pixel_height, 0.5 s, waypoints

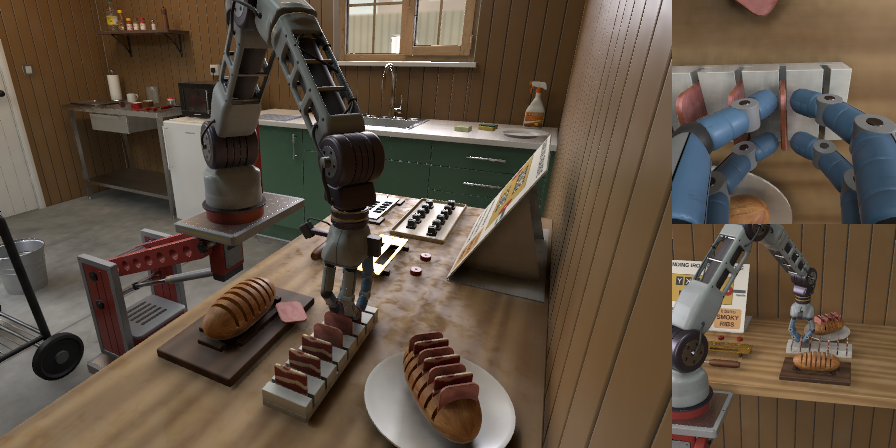R 23 388 599, 0 100 0, 45 0 89, 9, tips 18 -12 147, 18 12 146, -18 12 147, -18 -13 146. Camera 446, 0 37 93, 100 -1 0

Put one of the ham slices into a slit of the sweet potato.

R347303058500500500491t500506500i500494500m500494500r500506500
